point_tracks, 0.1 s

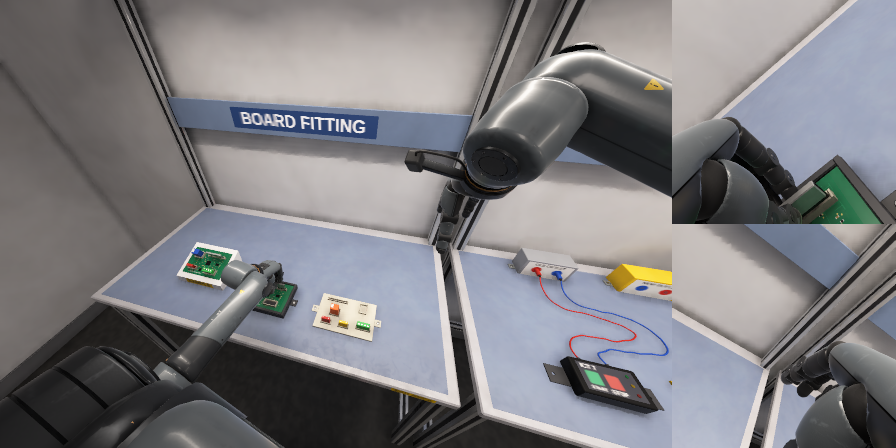R 204 2 418, 0 77 63, 43 -57 70, 96, tips 17 -13 122, 29 106 123, 6 107 125, -18 107 121. L -219 217 822, 2 73 69, -29 66 -69, 0, tips 16 -39 123, 24 -56 125, 6 -55 124, -14 -43 56. Base. Camera 746, 0 -77 -63
0: (468.6, 163.7, 0.342)
1: (441.2, 244.2, 0.377)
2: (446.9, 208.0, 0.458)
3: (0.017, -0.013, 0.122)
4: (0.029, 0.106, 0.123)
5: (0.006, 0.107, 0.125)
6: (-0.018, 0.107, 0.121)
10: (268.0, 262.4, 0.740)
11: (274.1, 284.6, 0.815)
12: (276.7, 280.0, 0.829)
13: (0.016, -0.039, 0.123)
14: (0.024, -0.056, 0.125)
15: (0.006, -0.055, 0.124)
16: (-0.014, -0.043, 0.056)
base: (0.000, 0.000, 0.000)

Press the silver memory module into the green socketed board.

0: (468.8, 163.8, 0.341)
1: (441.3, 244.3, 0.377)
2: (446.9, 208.1, 0.458)
10: (268.0, 262.9, 0.740)
11: (274.0, 285.1, 0.815)
12: (276.8, 280.2, 0.829)
13: (0.016, -0.038, 0.123)
15: (0.006, -0.056, 0.124)
16: (-0.013, -0.043, 0.057)
